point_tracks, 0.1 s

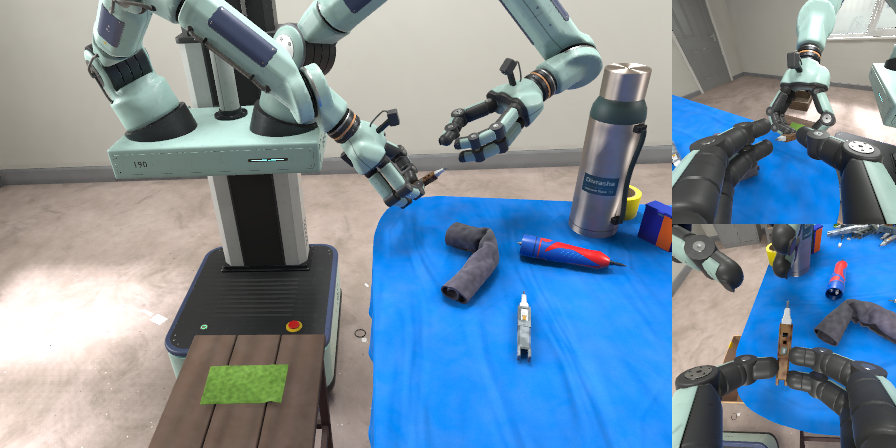R 153 -67 983, 73 56 40, -9 65 -75, 9, tips 0 -17 157, 15 14 159, -15 14 159. L 227 -152 948, -82 57 -10, -41 -45 79, 30, tips 0 27 176, 15 -26 178, -15 -26 178. Camera 1277, -7 -85 -52
0: (370.8, 149.8, 0.936)
1: (414.4, 183.6, 0.994)
2: (414.8, 192.6, 0.973)
3: (0.000, -0.017, 0.157)
4: (0.015, 0.014, 0.159)
5: (-0.015, 0.014, 0.159)
10: (508.0, 105.9, 0.961)
11: (449.3, 136.7, 0.968)
12: (465.6, 145.6, 0.928)
13: (0.000, 0.027, 0.176)
14: (0.015, -0.026, 0.178)
15: (-0.015, -0.026, 0.178)

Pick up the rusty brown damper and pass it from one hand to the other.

0: (366.5, 155.8, 0.924)
1: (412.4, 185.8, 0.984)
2: (414.2, 191.8, 0.968)
3: (0.000, -0.002, 0.149)
4: (0.015, 0.001, 0.153)
5: (-0.015, 0.001, 0.153)
10: (505.0, 112.1, 0.962)
11: (446.0, 141.8, 0.969)
12: (462.0, 150.7, 0.929)
